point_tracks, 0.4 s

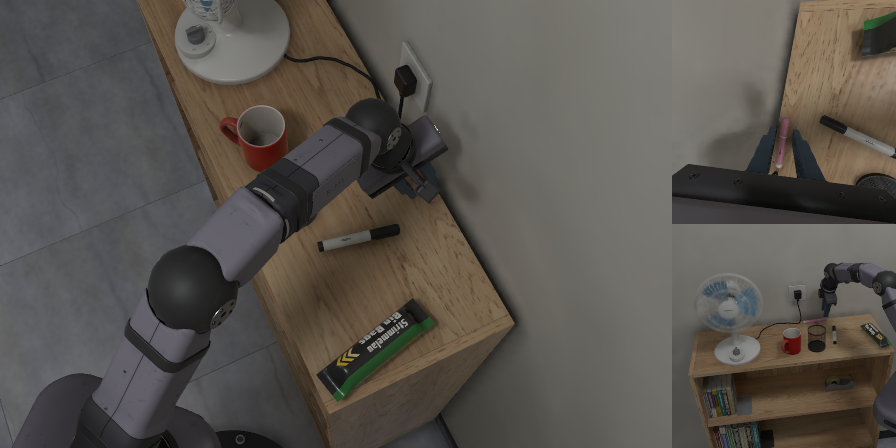R 133 -64 1166, 32 20 92, -82 54 17, 30. Camera 2202, 0 -38 -92
0: (401.0, 160.8, 1.055)
1: (432.6, 173.5, 1.161)
2: (406.1, 190.8, 1.170)

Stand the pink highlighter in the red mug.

0: (406.5, 169.8, 1.093)
1: (436.5, 181.4, 1.200)
2: (410.8, 198.0, 1.208)
